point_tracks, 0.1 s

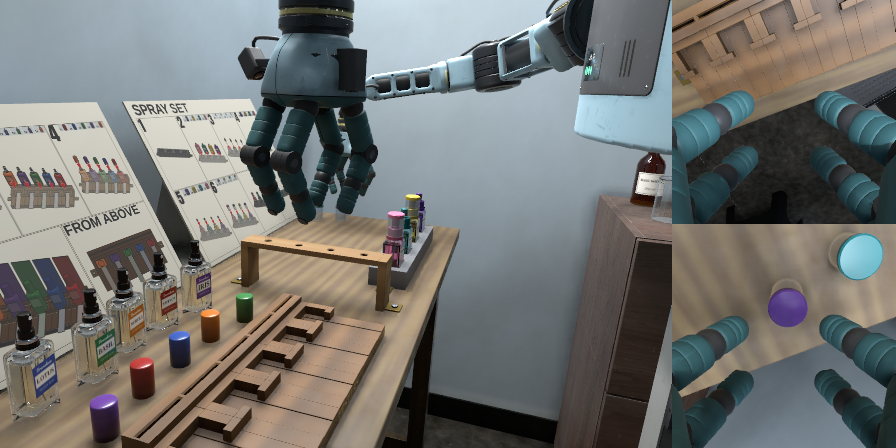R 28 -81 1152, -4 96 26, -74 -20 65, 38, tips 18 -27 131, 19 27 131, -19 27 131, -19 -27 131. L -21 -23 433, -4 96 27, 67 -17 72, 32, tips 19 24 131, 19 -24 131, -19 -24 131, -19 24 131. Base. Camera 301, 4 -96 -27
0: (349.3, 135.9, 1.120)
1: (356.6, 190.2, 1.133)
2: (337.9, 186.2, 1.171)
3: (0.018, -0.027, 0.131)
4: (0.019, 0.027, 0.131)
5: (-0.019, 0.027, 0.131)
6: (-0.019, -0.027, 0.131)
10: (314.3, 52.1, 0.401)
11: (330.8, 193.3, 0.452)
12: (288.2, 201.4, 0.414)
13: (0.019, 0.024, 0.131)
14: (0.019, -0.024, 0.131)
15: (-0.019, -0.024, 0.131)
16: (-0.019, 0.024, 0.131)
base: (0.000, 0.000, 0.000)

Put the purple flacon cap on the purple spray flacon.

0: (349.3, 137.4, 1.121)
1: (356.4, 191.6, 1.134)
2: (337.7, 187.5, 1.171)
3: (0.018, -0.028, 0.131)
5: (-0.019, 0.026, 0.131)
6: (-0.019, -0.026, 0.131)
10: (314.5, 52.3, 0.401)
11: (330.9, 193.5, 0.452)
12: (288.5, 201.5, 0.414)
15: (-0.019, -0.023, 0.131)
